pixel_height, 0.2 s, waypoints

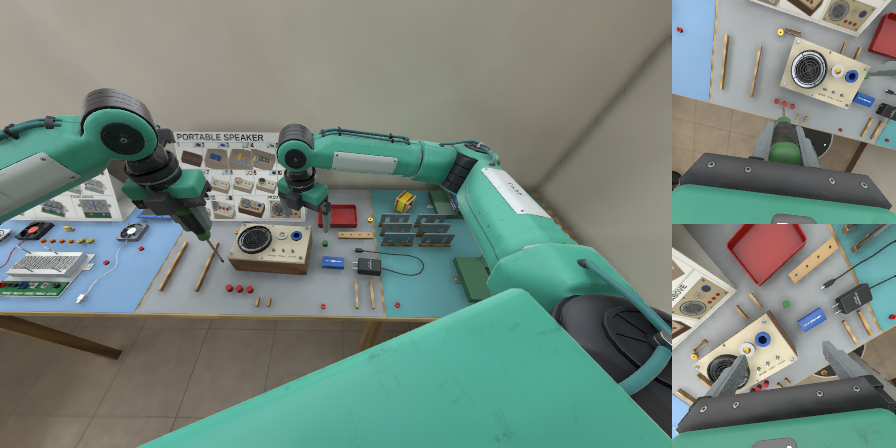R -77 442 401, 1 100 0, 88 -1 -47, 110. L -284 346 301, -1 100 4, 100 0 7, 29. Base. Head -20 49. Camera 614, 0 75 66, 100 0 0

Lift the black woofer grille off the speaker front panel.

R267219168501484500500 L134249270499457500471 B500500500 E500500
